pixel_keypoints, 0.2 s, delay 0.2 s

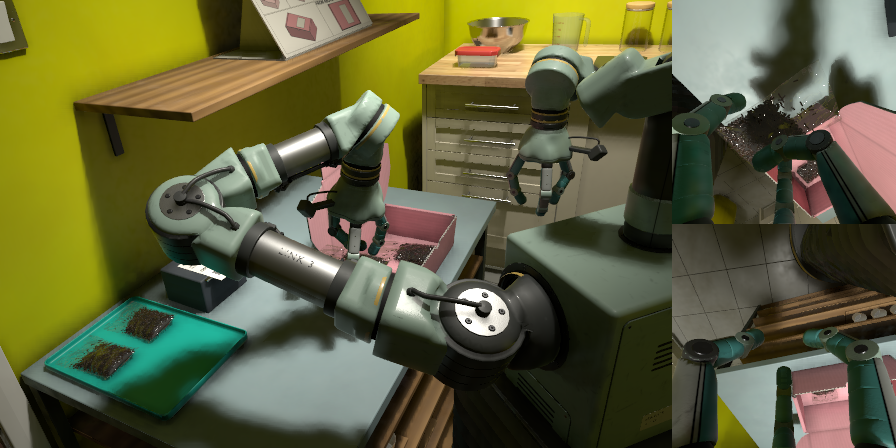R 384 -43 1000, 8 88 47, -95 21 -24, 47, tips 0 -32 146, 27 16 146, -27 16 146. L 20 52 886, -10 82 56, -87 -34 35, 68, tips 0 -21 110, 46 -25 149, -45 -25 149. Base. Camera 1413, -8 -88 -48

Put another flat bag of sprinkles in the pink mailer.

R707375500714459499686470500t500499500i500500500m500500500 L528445523500523518537546525t500500500i494501500m507501500 B500500500
